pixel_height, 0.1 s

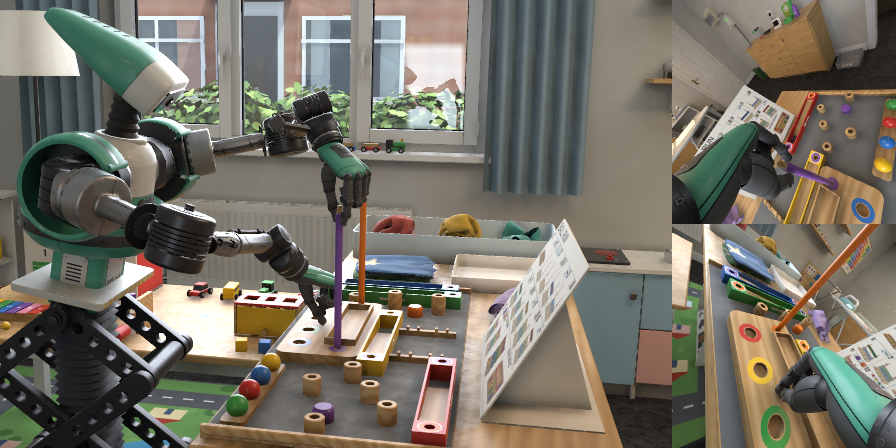R -24 507 1607, 12 99 8, 79 -14 59, 0, tips 8 46 123, 18 48 125, 7 43 74, -10 41 66, -22 39 60. L 12 263 1459, -1 100 0, -66 -1 75, 7, tips 10 -31 125, 21 -61 126, 6 -45 69, -10 -42 62, -22 -40 56. Base. Camera 549, 0 19 98, 100 -1 0

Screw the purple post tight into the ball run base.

R320319038500500500500t507496502i499503501m500500499r500500500l500500500 L340216286500500500497t507497499i496504499m500500499l500500500 B500500500
